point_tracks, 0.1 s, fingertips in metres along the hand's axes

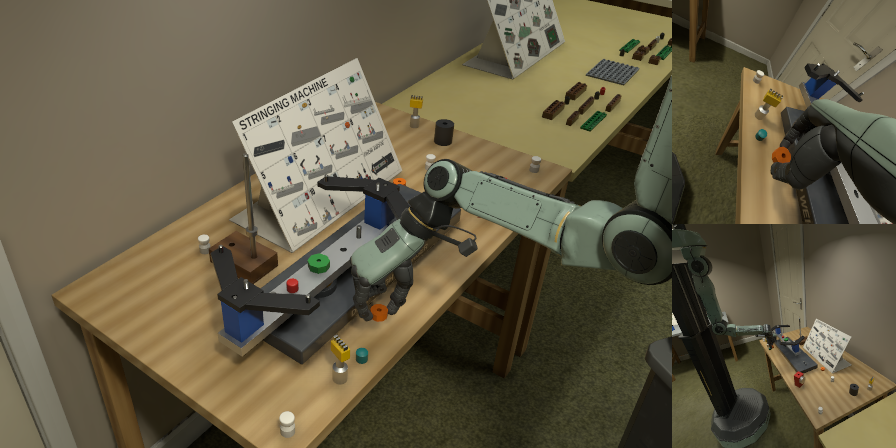R 78 152 1186, 0 80 60, -95 19 -26, 14, tips 19 33 148, 20 79 150, 8 54 76, -13 52 68. Base. Camera 895, 1 -81 -59
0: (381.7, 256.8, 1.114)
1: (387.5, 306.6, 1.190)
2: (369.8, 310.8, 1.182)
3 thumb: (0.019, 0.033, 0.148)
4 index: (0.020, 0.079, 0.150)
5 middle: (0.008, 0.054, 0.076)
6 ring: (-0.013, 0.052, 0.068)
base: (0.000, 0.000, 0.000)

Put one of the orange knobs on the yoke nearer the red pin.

0: (368.4, 240.9, 1.102)
1: (371.4, 293.5, 1.175)
2: (360.9, 296.0, 1.170)
3 thumb: (0.020, 0.042, 0.146)
4 index: (0.021, 0.070, 0.148)
5 middle: (0.008, 0.053, 0.076)
